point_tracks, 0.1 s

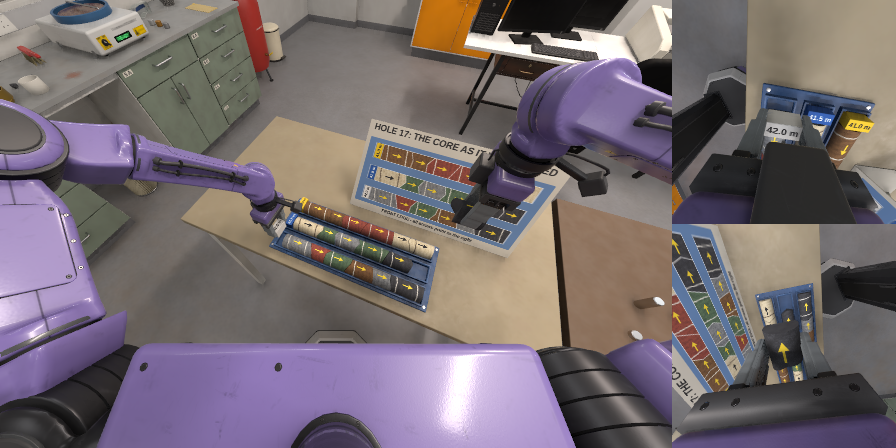R 262 -26 428, 0 51 86, -40 79 -47, 45. L -187 7 704, 0 52 86, 40 -78 47, 46. Base. Head 0 59. Camera 697, 0 -52 -86
0: (515.4, 162.7, 0.325)
1: (473.7, 196.9, 0.444)
2: (470.0, 222.8, 0.413)
10: (265.5, 202.5, 0.601)
11: (281.1, 217.0, 0.720)
12: (269.9, 233.7, 0.689)
base: (0.000, 0.000, 0.000)
head: (0.002, 1.029)

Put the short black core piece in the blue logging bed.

0: (504.3, 174.9, 0.347)
1: (467.0, 206.4, 0.463)
2: (463.7, 227.4, 0.437)
10: (265.4, 202.5, 0.600)
11: (280.0, 218.6, 0.716)
12: (270.9, 232.1, 0.690)
